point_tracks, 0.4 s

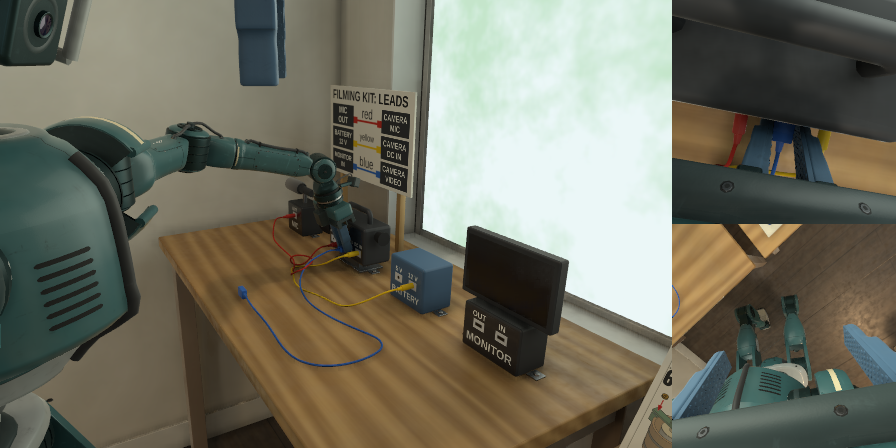R -46 -107 340, 0 95 31, 6 31 -95, 110. L 20 51 1261, 27 86 44, 48 28 -83, 20. Base. Camera 501, 0 -95 -31
0: (256.8, -151.2, 0.303)
1: (271.6, 61.1, 0.402)
2: (257.0, 62.9, 0.278)
10: (329.8, 201.0, 1.208)
11: (347.4, 246.3, 1.244)
12: (339.3, 241.3, 1.277)
base: (0.000, 0.000, 0.000)

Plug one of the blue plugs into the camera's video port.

0: (258.9, -150.1, 0.304)
1: (273.0, 61.4, 0.403)
2: (259.1, 63.2, 0.279)
10: (330.3, 201.3, 1.209)
11: (346.5, 244.8, 1.254)
12: (342.4, 242.2, 1.271)
